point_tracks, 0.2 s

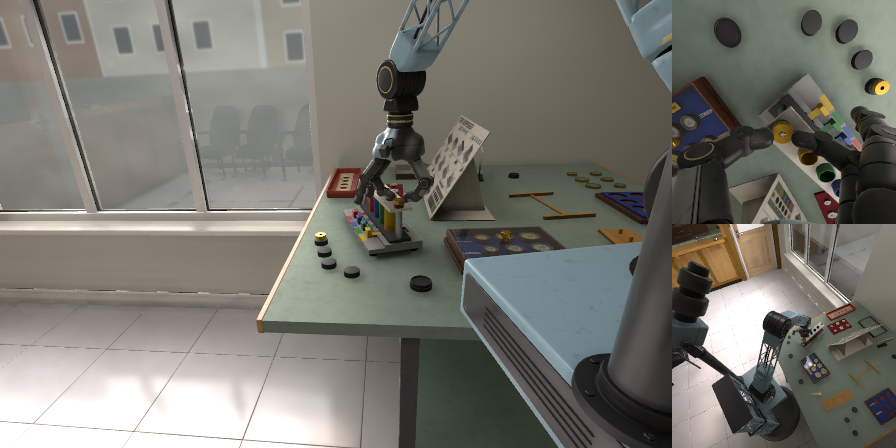R 154 -61 927, 4 92 38, -84 -17 51, 21, tips 0 -25 158, 30 95 176, 0 19 160, -30 95 176. Base. Camera 441, -5 -93 -38
0: (398.4, 149.6, 0.882)
1: (405.2, 199.4, 0.917)
2: (389.9, 197.1, 0.938)
3: (0.000, -0.025, 0.158)
4: (0.030, 0.095, 0.176)
5: (0.000, 0.019, 0.160)
6: (-0.030, 0.095, 0.176)
base: (0.000, 0.000, 0.000)

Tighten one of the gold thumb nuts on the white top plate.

0: (398.0, 149.8, 0.881)
1: (405.4, 199.0, 0.920)
2: (388.8, 197.7, 0.934)
3: (0.000, -0.026, 0.158)
4: (0.030, 0.096, 0.176)
5: (0.000, 0.020, 0.160)
6: (-0.030, 0.096, 0.176)
